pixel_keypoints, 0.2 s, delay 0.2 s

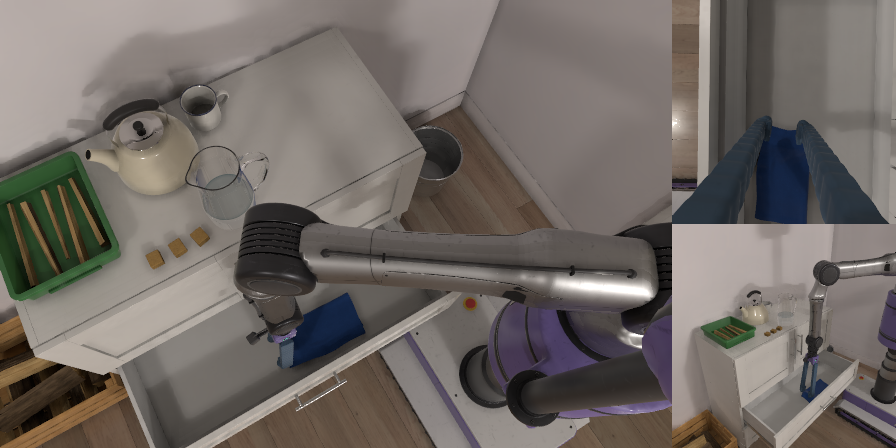R -164 364 1583, -10 41 91, -41 -85 34, 52. Camera 2021, 1 -37 -93

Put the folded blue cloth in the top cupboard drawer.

R452663503453694502448658504
